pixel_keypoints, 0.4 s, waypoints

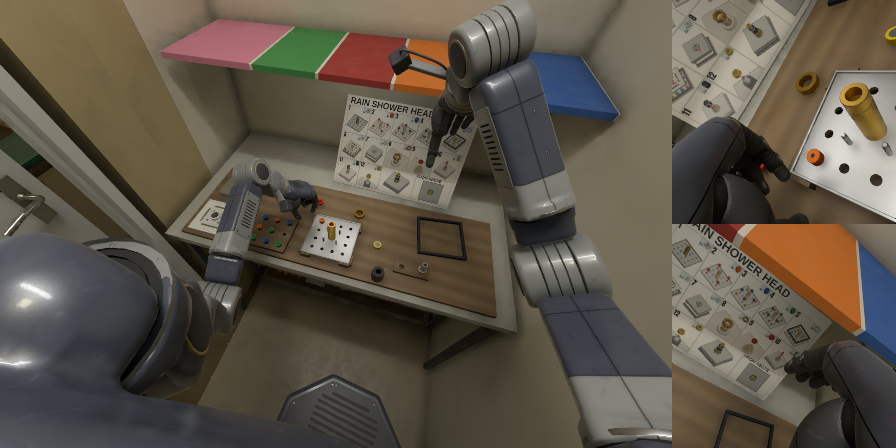R 201 -162 522, 0 61 79, 39 -73 56, 96, tips 15 -12 123, 21 106 124, 4 106 125, -13 107 122, -28 104 102. L -93 -34 804, 1 60 80, -82 46 -34, 19, tips 15 -23 124, 15 -70 125, 6 -43 74, -10 -40 66, -21 -39 59. Camera 689, 0 -61 -80

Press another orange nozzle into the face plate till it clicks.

R620287500593405500602357500 L447440500449489496457473509t500500500i500500500m500500500r500500500l500500501
